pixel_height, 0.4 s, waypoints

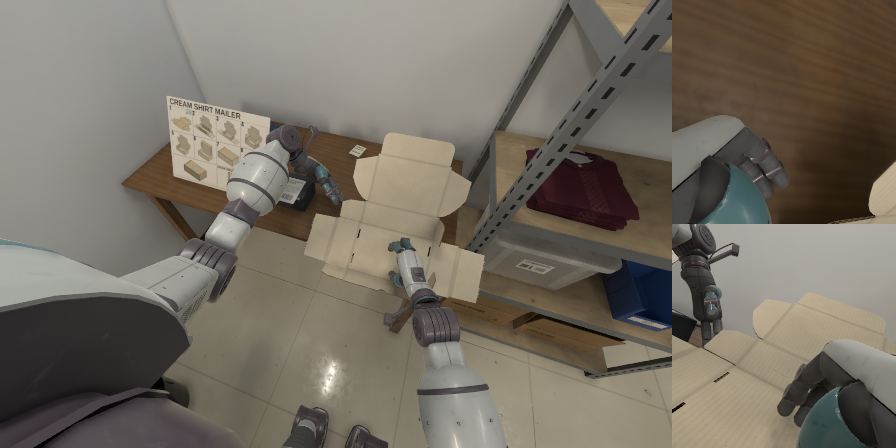R 178 724 390, -15 80 58, 7 -58 81, 57, tips 21 19 154, 30 97 155, 5 97 154. L 1 675 606, 55 43 -72, -20 -76 -61, 69, tips 21 -13 153, 30 -103 155, 6 -103 154. Base. Camera 756, 0 80 59, 100 0 0

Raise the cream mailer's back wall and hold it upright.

R393261031500500500503t499497500i500500500m500500500 L351203076498491492499t500500500i500500500m500500500 B500500500
